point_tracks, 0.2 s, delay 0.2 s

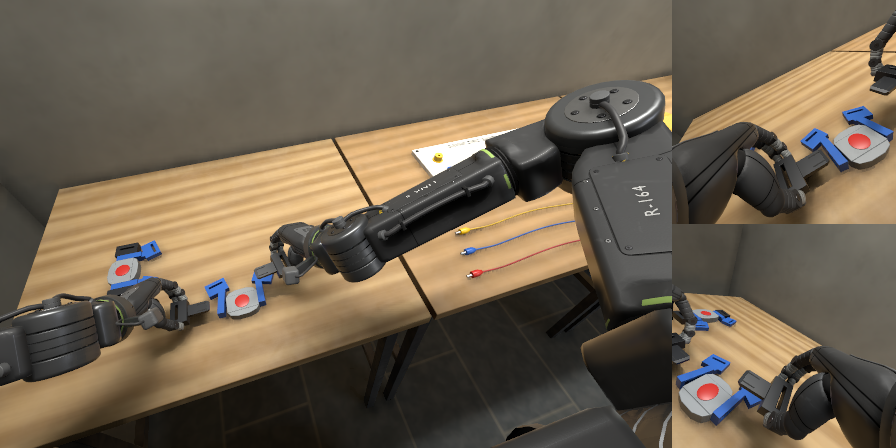R -94 68 581, -36 63 69, -46 -76 45, 36, tips 13 16 104, 20 64 105, 6 64 105, -8 36 47, -18 35 43. L -269 149 554, 30 56 77, 30 72 -63, 36, tips 13 -14 104, 20 -63 105, 6 -63 105, -8 -36 47, -18 -35 43. Base. Camera 1351, 0 -67 -74
0: (301.5, 218.6, 0.497)
1: (288.6, 274.4, 0.568)
2: (276.4, 248.9, 0.593)
3: (0.013, 0.016, 0.104)
4: (0.020, 0.064, 0.105)
5: (0.006, 0.064, 0.105)
6: (-0.008, 0.036, 0.047)
7: (-0.018, 0.035, 0.043)
10: (119.8, 281.0, 0.461)
11: (177.0, 325.6, 0.536)
12: (177.4, 296.3, 0.572)
13: (0.013, -0.014, 0.104)
14: (0.020, -0.063, 0.105)
15: (0.006, -0.063, 0.105)
16: (-0.008, -0.036, 0.047)
17: (-0.018, -0.035, 0.043)
base: (0.000, 0.000, 0.000)

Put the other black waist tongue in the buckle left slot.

0: (306.0, 227.0, 0.504)
1: (297.1, 280.4, 0.576)
2: (291.1, 261.7, 0.600)
3: (0.016, 0.051, 0.092)
4: (0.018, 0.045, 0.100)
5: (0.005, 0.047, 0.099)
10: (122.8, 284.6, 0.469)
11: (178.7, 323.9, 0.549)
12: (178.9, 302.8, 0.575)
13: (0.015, -0.040, 0.097)
14: (0.018, -0.049, 0.102)
15: (0.005, -0.050, 0.101)
16: (-0.009, -0.036, 0.047)
17: (-0.018, -0.034, 0.043)
